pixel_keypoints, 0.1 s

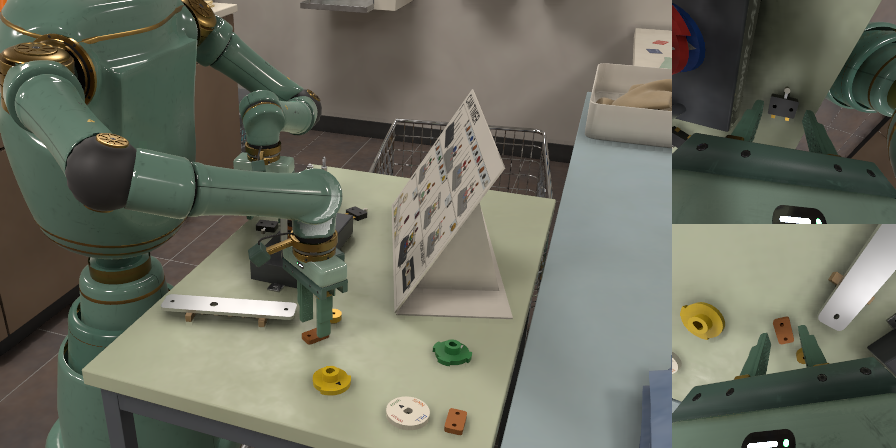R -33 150 1123, 0 90 44, -55 -37 75, 40. L -141 -20 1464, -1 90 44, -97 -11 21, 56. Base. Camera 662, 0 -90 -44

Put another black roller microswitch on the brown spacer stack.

R477541500 L427401500412481500447487500 B500500500
